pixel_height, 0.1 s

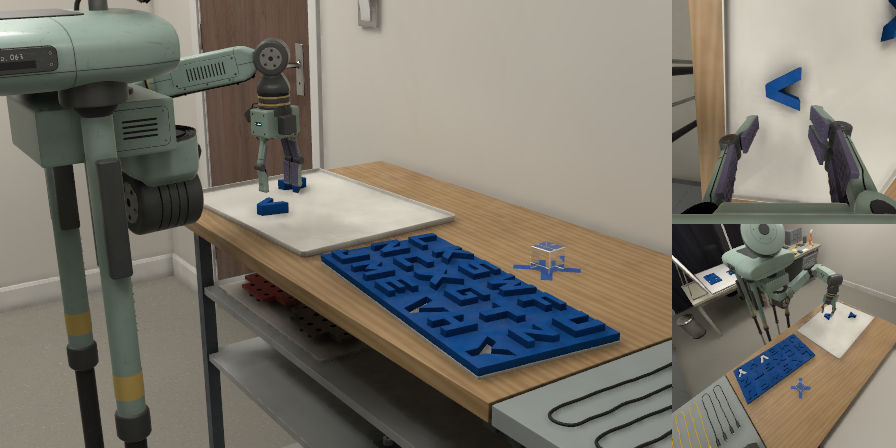R -125 439 1692, 1 100 -1, 73 0 69, 63. Base. Camera 517, -1 30 95, 100 2 0

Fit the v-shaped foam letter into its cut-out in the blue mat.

R269180071501498501500 B500500500
